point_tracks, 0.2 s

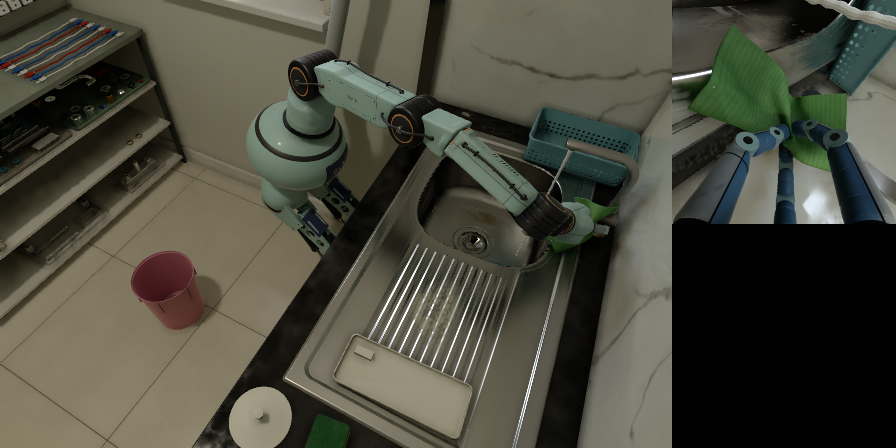R 593 6 1045, 73 8 67, 51 -73 -46, 6, tips 0 0 146, 11 12 147, -13 11 142. Base. Camera 1714, -1 -64 -77
0: (565.7, 221.2, 0.964)
1: (580.7, 229.6, 1.052)
2: (589.3, 221.5, 1.039)
3: (0.000, 0.000, 0.146)
4: (0.011, 0.012, 0.147)
5: (-0.013, 0.011, 0.142)
base: (0.000, 0.000, 0.000)

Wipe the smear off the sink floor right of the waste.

0: (566.3, 220.0, 0.964)
1: (580.0, 229.7, 1.053)
2: (591.2, 219.2, 1.037)
3: (0.000, 0.023, 0.130)
4: (-0.019, -0.011, 0.123)
5: (0.000, 0.000, 0.132)
